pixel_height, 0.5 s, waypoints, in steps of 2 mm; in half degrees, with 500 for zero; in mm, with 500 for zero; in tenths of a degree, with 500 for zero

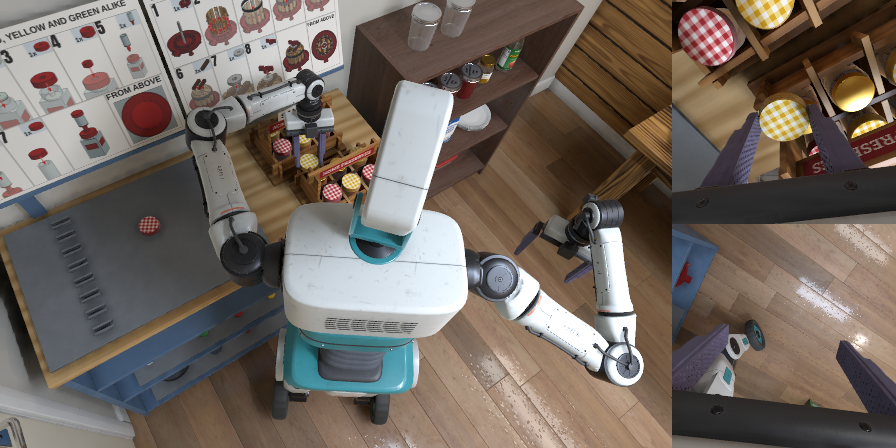R 620 1047 476, 0 100 0, 84 0 -54, 128. L 5 1098 808, 3 98 -18, 98 1 20, 56. Base. Camera 2054, 7 88 48, 100 -8 0

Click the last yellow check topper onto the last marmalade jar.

R543263504 L317164475501501500491 B500500500
